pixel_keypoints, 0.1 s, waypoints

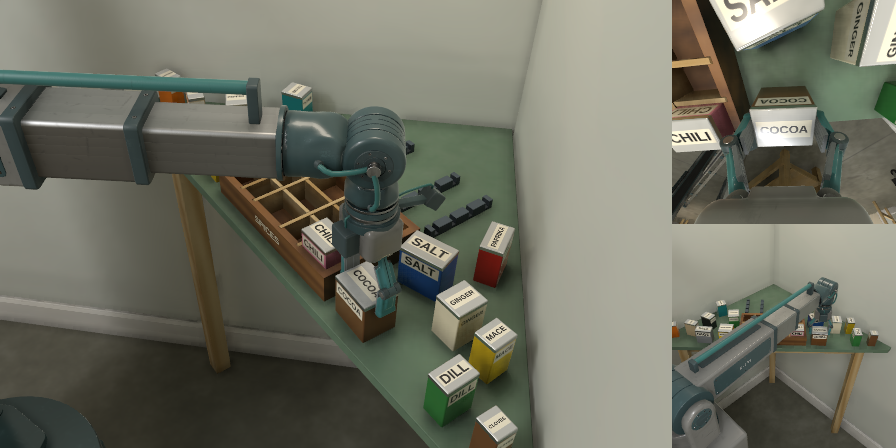R 41 86 882, 0 75 66, 54 56 -63, 69. Camera 711, 0 -75 -66

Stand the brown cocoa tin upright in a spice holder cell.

R533475484513552482548607488
